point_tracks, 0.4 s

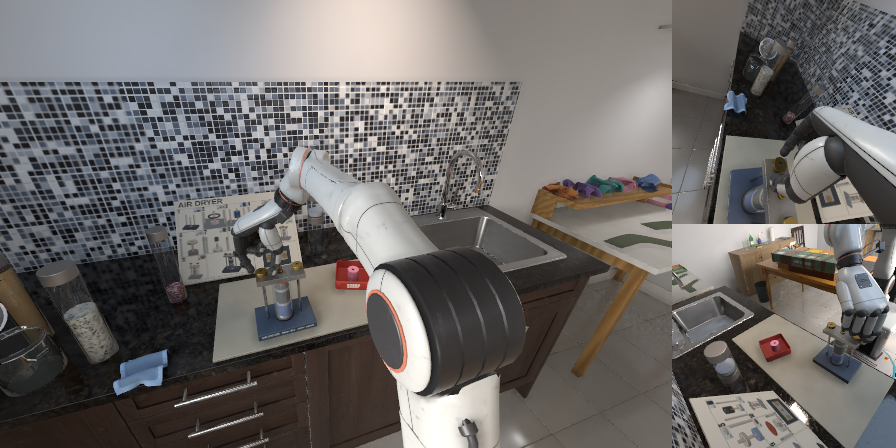R -190 112 701, 0 89 46, -97 -11 21, 20, tips 21 38 177, 21 96 178, 9 62 105, -14 57 93, -30 55 85. Camera 618, 0 -89 -46
0: (253.6, 225.3, 0.646)
1: (267.1, 268.5, 0.697)
2: (252.7, 266.2, 0.705)
3: (0.021, 0.038, 0.177)
4: (0.021, 0.096, 0.178)
5: (0.009, 0.062, 0.105)
6: (-0.014, 0.057, 0.093)
7: (-0.030, 0.055, 0.085)

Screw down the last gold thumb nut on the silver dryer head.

0: (253.6, 225.4, 0.646)
1: (263.5, 268.0, 0.699)
2: (256.3, 266.9, 0.703)
3: (0.021, 0.048, 0.175)
4: (0.022, 0.084, 0.177)
6: (-0.014, 0.057, 0.092)
7: (-0.030, 0.056, 0.084)
